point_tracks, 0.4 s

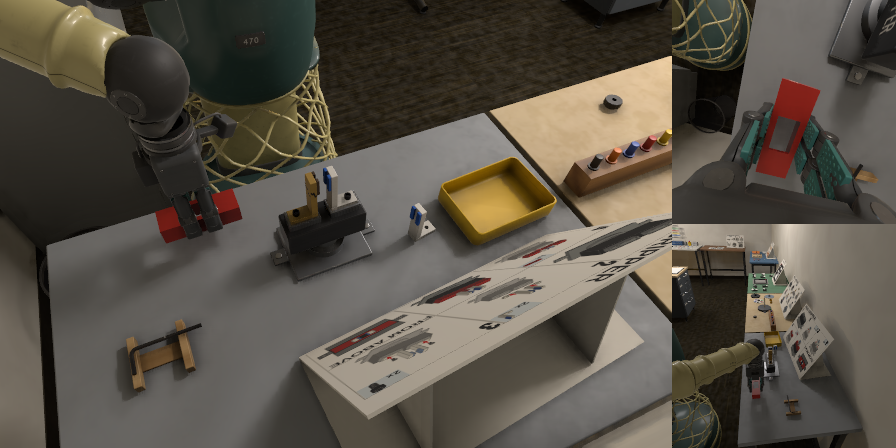R -199 -17 676, 0 58 82, 39 75 -53, 37. Camera 601, 0 -58 -81
0: (174.6, 153.1, 0.578)
1: (193.0, 196.8, 0.691)
2: (202.2, 225.8, 0.661)

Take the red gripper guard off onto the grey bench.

0: (178.0, 168.5, 0.601)
1: (198.1, 217.4, 0.704)
2: (201.3, 227.6, 0.693)
